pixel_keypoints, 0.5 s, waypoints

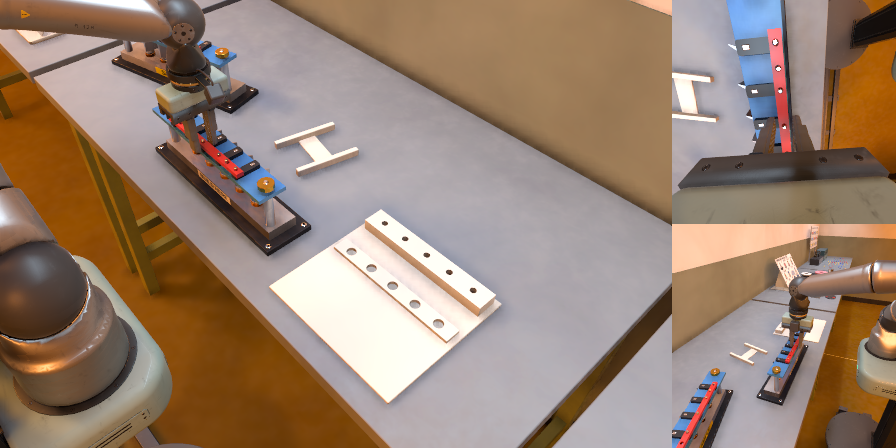R -234 -147 1045, 0 69 72, -75 48 -46, 24. Camera 782, -1 -70 -72

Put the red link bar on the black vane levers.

R352265478375349479353364479
